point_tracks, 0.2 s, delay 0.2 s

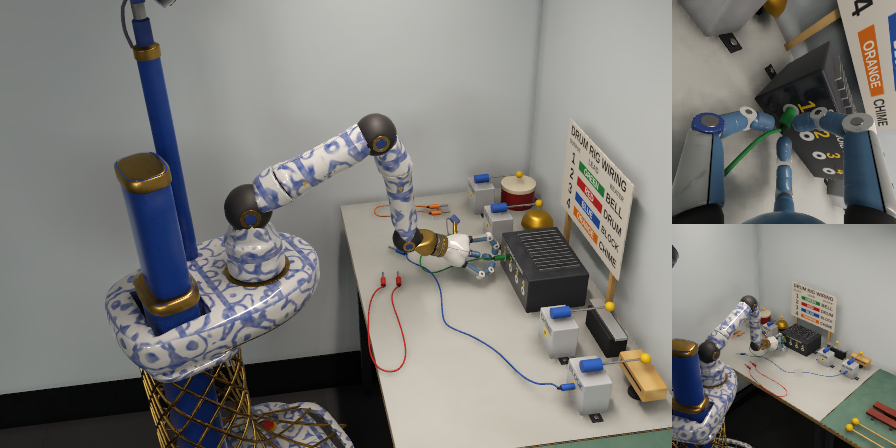R 417 91 1971, 94 22 26, 26 4 -96, 23, tips 0 -20 133, 17 10 132, -16 10 132. Base. Camera 1188, -6 -85 -53
0: (452.4, 247.9, 1.940)
1: (489.6, 256.7, 1.992)
2: (497.1, 258.1, 1.951)
3: (0.000, -0.020, 0.133)
4: (0.017, 0.010, 0.132)
5: (-0.016, 0.010, 0.132)
base: (0.000, 0.000, 0.000)

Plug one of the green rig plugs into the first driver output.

0: (445.4, 233.5, 1.917)
1: (478.1, 247.3, 1.982)
2: (488.1, 248.8, 1.938)
3: (0.000, -0.022, 0.132)
4: (0.018, 0.010, 0.132)
5: (-0.019, 0.011, 0.132)
